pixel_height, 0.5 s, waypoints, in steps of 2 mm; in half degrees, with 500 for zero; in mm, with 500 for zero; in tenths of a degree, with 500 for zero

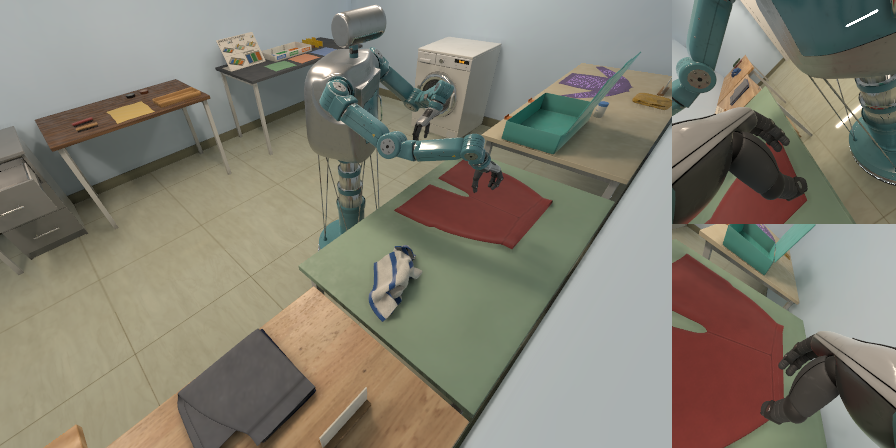R 504 732 978, 1 100 0, 95 0 30, 52, tips 15 14 124, 21 80 125, 4 80 125. L 353 731 1386, 0 100 0, 73 0 68, 52, tips 15 -13 124, 21 -80 125, 4 -81 125. Base. Camera 1745, -4 67 74, 100 7 0

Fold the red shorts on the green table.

R483186507500500500500t500500500i500500500m500500500 L420137507500500500501t500500500i500499500m500500500 B619588525
